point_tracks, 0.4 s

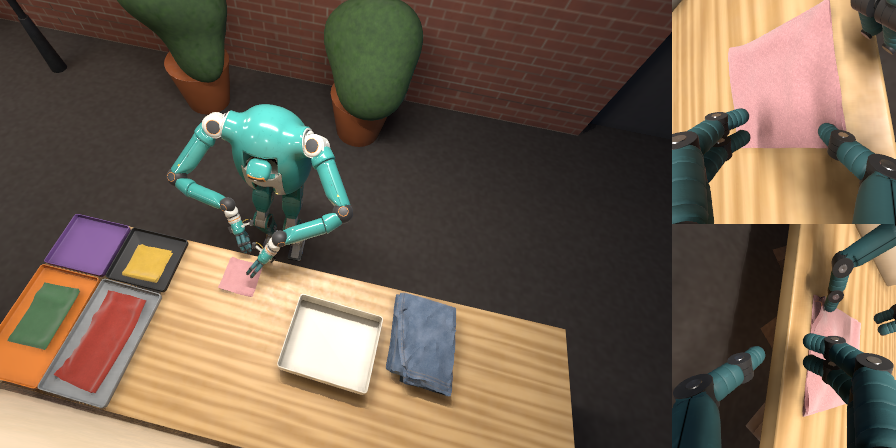R -431 118 1807, 34 88 32, 3 33 -94, 36, tips 0 -27 145, 12 26 146, -12 26 146. L -381 214 1729, -58 64 51, 30 -41 86, 66, tips 0 42 145, 12 -41 146, -12 -41 146. Base. Camera 2483, 5 -48 -87
0: (236.9, 225.4, 1.768)
1: (248.3, 244.8, 1.833)
2: (246.1, 249.3, 1.780)
3: (0.000, -0.027, 0.145)
4: (0.012, 0.026, 0.146)
5: (-0.012, 0.026, 0.146)
10: (266.3, 253.4, 1.668)
11: (258.2, 263.9, 1.766)
12: (249.3, 273.4, 1.692)
13: (0.000, 0.042, 0.145)
14: (0.012, -0.041, 0.146)
15: (-0.012, -0.041, 0.146)
base: (0.000, 0.000, 0.000)

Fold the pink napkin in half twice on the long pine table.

0: (236.8, 225.4, 1.768)
1: (248.2, 244.8, 1.833)
2: (246.0, 249.3, 1.780)
10: (266.1, 253.6, 1.671)
11: (258.1, 264.1, 1.769)
12: (249.2, 273.6, 1.695)
14: (0.012, -0.041, 0.147)
